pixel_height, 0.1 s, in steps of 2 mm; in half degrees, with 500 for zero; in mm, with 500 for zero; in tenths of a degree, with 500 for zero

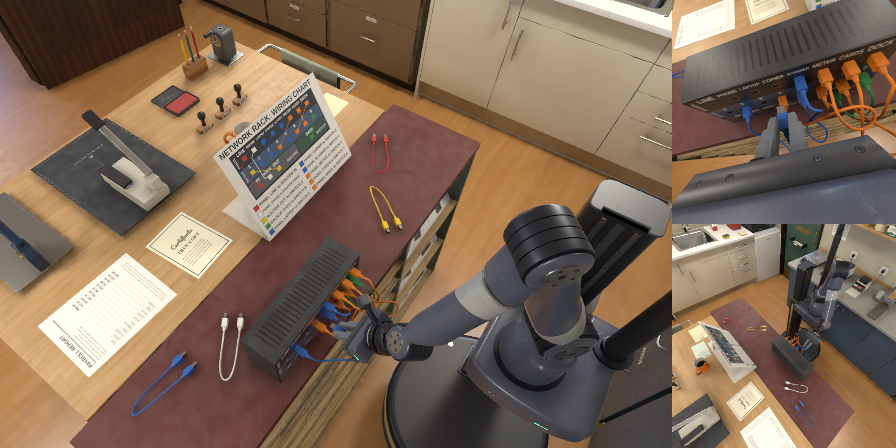R 18 1000 408, -57 72 40, 57 -1 82, 15. Base. Camera 2005, 0 82 58, 100 0 0

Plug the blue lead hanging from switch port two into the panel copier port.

R335326500500500500485 B500500500
